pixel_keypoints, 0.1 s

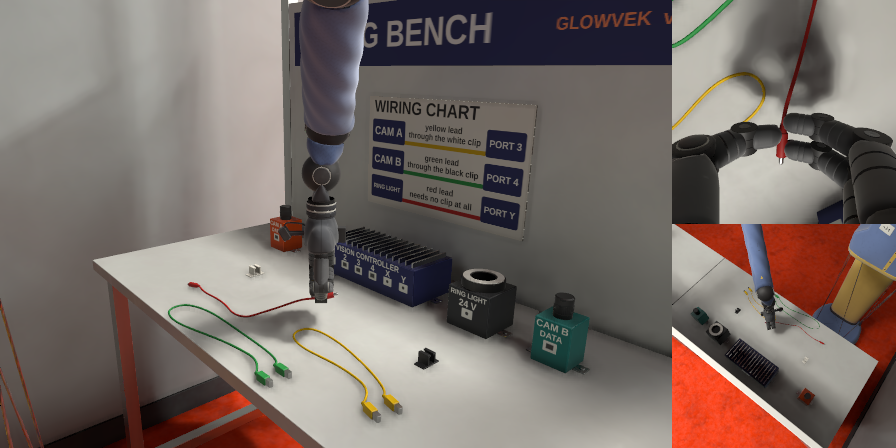R -31 153 1116, -1 96 28, -2 -28 96, 2, tips 0 -14 160, 15 9 161, -15 12 160. Base. Camera 518, 1 -96 -28

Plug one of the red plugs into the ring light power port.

R509529488509613491507609486t500519487i500484490m500487492 B500500500
